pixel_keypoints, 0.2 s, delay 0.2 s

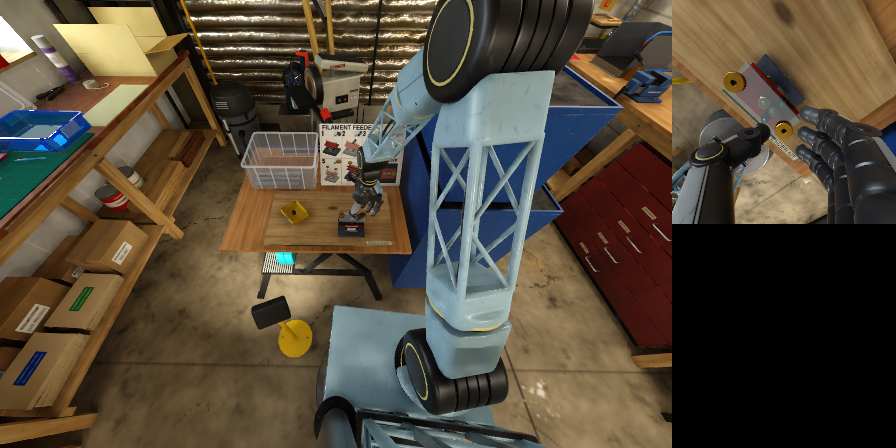R 114 -49 933, 0 57 82, 72 -57 39, 36, tips 0 -31 176, 30 28 178, 0 29 179, -30 28 178. Camera 871, 0 -57 -82

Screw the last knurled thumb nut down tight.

R529452500527488499526475502t500500500i500500501m500500500r500499500
